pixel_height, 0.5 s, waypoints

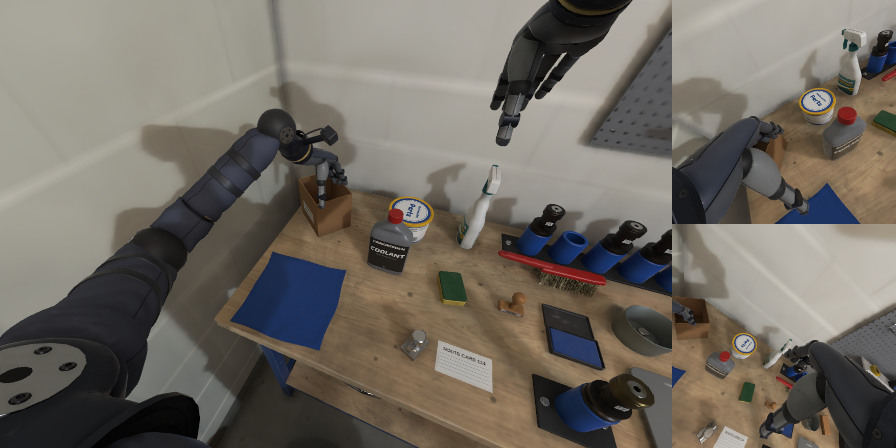R 225 148 359, 0 100 0, 38 0 93, 96, tips 15 -12 123, 21 106 124, 4 106 125, -13 107 122, -28 104 102. L -8 415 544, 23 96 -18, -46 -6 -89, 96, tips 15 12 123, 21 -106 124, 4 -106 125, -13 -107 122, -28 -104 102. Camera 694, 0 70 72, 100 0 0

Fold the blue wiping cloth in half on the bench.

R502116547 L291249135501487498500
